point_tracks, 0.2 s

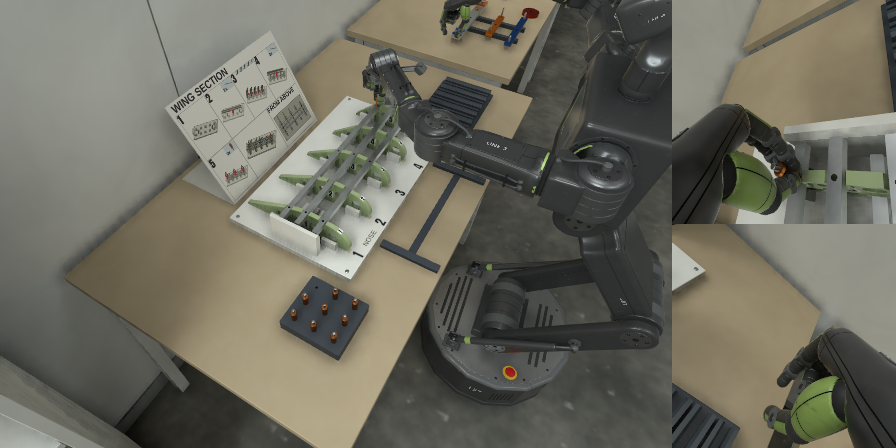R 364 -605 1372, -1 62 78, -90 -34 27, 11, tips 15 28 125, 15 65 126, 7 43 74, -10 40 66, -22 39 60. L 132 -379 1321, -2 57 82, 1 82 -57, 1, tips 16 -38 123, 23 -50 124, 6 -57 125, -10 -43 56, -22 -42 51. Base. Camera 884, 0 -62 -78
0: (459.0, -8.5, 1.278)
1: (455.1, 32.2, 1.368)
2: (445.5, 29.9, 1.376)
3: (0.015, 0.028, 0.125)
4: (0.015, 0.065, 0.126)
5: (0.007, 0.043, 0.074)
6: (-0.010, 0.040, 0.066)
7: (-0.022, 0.039, 0.060)
10: (382.5, 63.7, 1.223)
11: (378.6, 100.5, 1.315)
12: (378.1, 96.1, 1.327)
13: (0.016, -0.038, 0.123)
14: (0.023, -0.050, 0.124)
15: (0.006, -0.057, 0.125)
16: (-0.010, -0.043, 0.056)
17: (-0.022, -0.042, 0.051)
base: (0.000, 0.000, 0.000)

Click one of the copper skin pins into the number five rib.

0: (458.8, -8.5, 1.279)
1: (454.9, 32.2, 1.368)
2: (445.4, 30.0, 1.377)
5: (0.006, 0.044, 0.074)
6: (-0.010, 0.040, 0.065)
7: (-0.021, 0.039, 0.059)
10: (382.0, 66.3, 1.230)
11: (378.2, 102.8, 1.322)
12: (377.8, 98.5, 1.333)
13: (0.015, -0.057, 0.115)
14: (0.022, -0.046, 0.121)
15: (0.005, -0.044, 0.118)
16: (-0.010, -0.042, 0.057)
17: (-0.022, -0.042, 0.052)
